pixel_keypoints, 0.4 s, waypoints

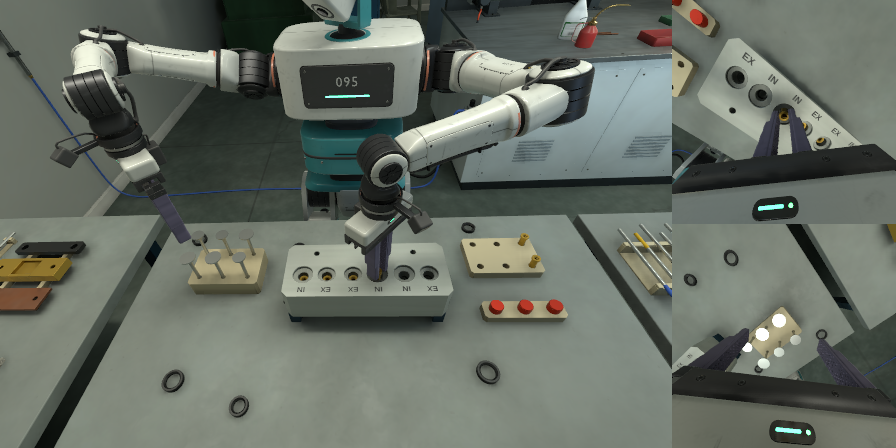R -343 -12 664, 7 70 71, -64 -51 57, 128. L 84 90 648, 7 70 71, -69 54 -47, 17. Base. Camera 664, -7 -70 -71

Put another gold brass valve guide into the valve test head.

R306419500 L542506508531580500549555513 B500500500
